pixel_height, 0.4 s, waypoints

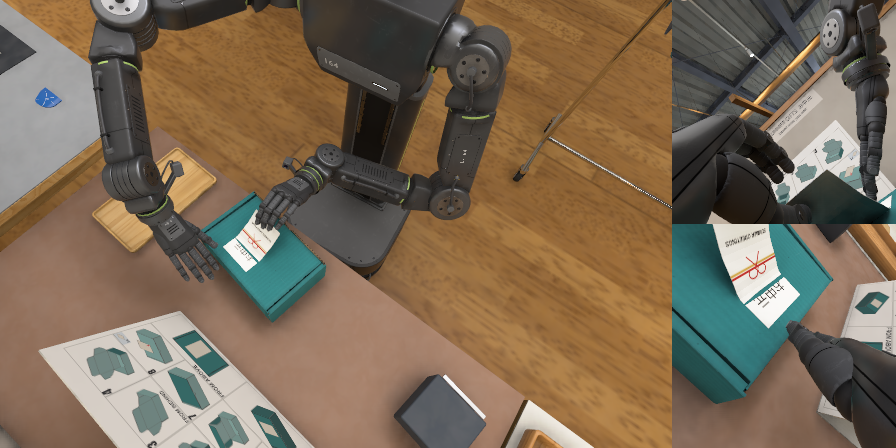R -267 777 305, -20 98 9, 70 20 -69, 25, tips 47 87 62, 23 121 81, 4 129 85, -15 122 82, -34 103 72. L -101 725 337, -52 40 -75, 23 92 33, 28, tips 12 -19 105, 17 -60 105, 3 -59 105, -10 -60 102, -23 -62 92. Base. Camera 861, 5 91 42, 100 -6 0

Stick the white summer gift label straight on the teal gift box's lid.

R194231102493500507499t499500501i500500500m500500501r500500500l500499500 L264221136500500500501t499501499i500500500m500500500r500500500l500500500 B500500500
